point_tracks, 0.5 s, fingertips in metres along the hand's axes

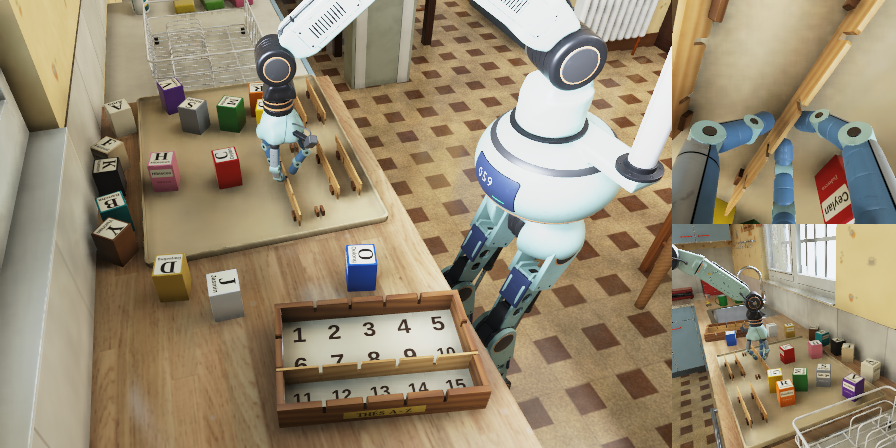R -112 -116 1184, 0 73 68, -96 19 -21, 22, tips 0 -19 146, 16 9 147, -17 9 147. Base. Camera 764, 0 -73 -68
0: (278.7, 120.8, 1.102)
1: (291.9, 167.3, 1.188)
2: (272.9, 170.6, 1.180)
3 thumb: (0.000, -0.019, 0.146)
4 index: (0.016, 0.009, 0.147)
5 middle: (-0.017, 0.009, 0.147)
base: (0.000, 0.000, 0.000)

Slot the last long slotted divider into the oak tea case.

0: (278.2, 121.0, 1.101)
1: (288.6, 168.0, 1.186)
2: (275.1, 170.4, 1.180)
3 thumb: (0.000, -0.013, 0.146)
4 index: (0.010, 0.005, 0.147)
5 middle: (-0.010, 0.006, 0.147)
